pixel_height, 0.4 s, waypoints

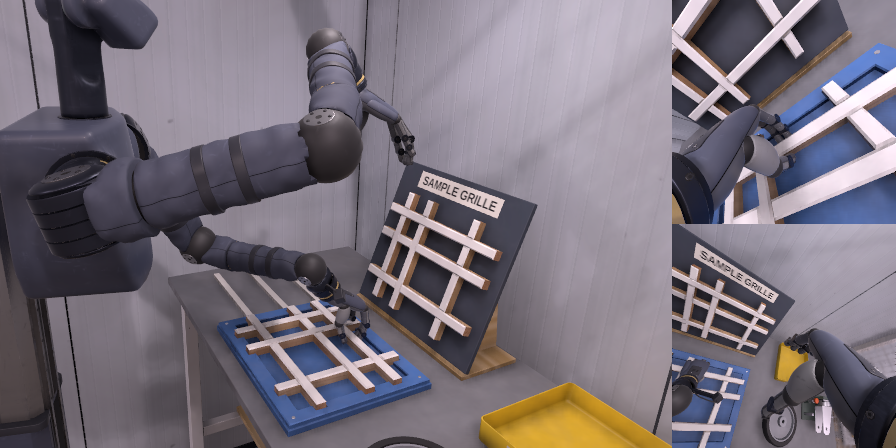R 83 220 1036, 0 100 0, 97 0 26, 96, tips 15 -12 123, 21 106 124, 4 106 125, -13 107 122, -28 104 102. L 62 693 1173, 1 100 1, -88 2 -48, 21, tips 15 -28 124, 24 -64 125, 6 -64 125, -10 -43 56, -22 -42 51. Camera 712, 1 33 95, 100 -3 0

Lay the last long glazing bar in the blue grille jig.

R374157492 L351331031500500500508t500503500i500496500m500495500r500502505l501502503
